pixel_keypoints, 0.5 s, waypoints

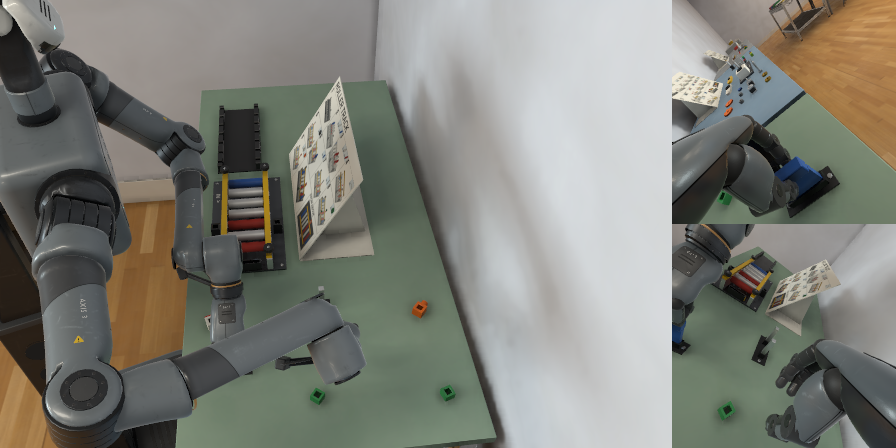R -5 259 1106, -1 69 72, 10 -72 69, 33, tips 17 22 123, 26 71 125, 6 71 125, -13 40 67. L -227 268 1232, 0 69 72, -11 -72 69, 10, tips 17 -33 123, 25 -60 124, 6 -59 125, -13 -41 58. Base. Camera 1932, 1 -69 -72

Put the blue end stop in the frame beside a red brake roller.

R497650500495721502498688498t500500500i500500500m500499500r500501500 L388558533395606528395617534t503476490i499513495m500513494r500499498 B500500500
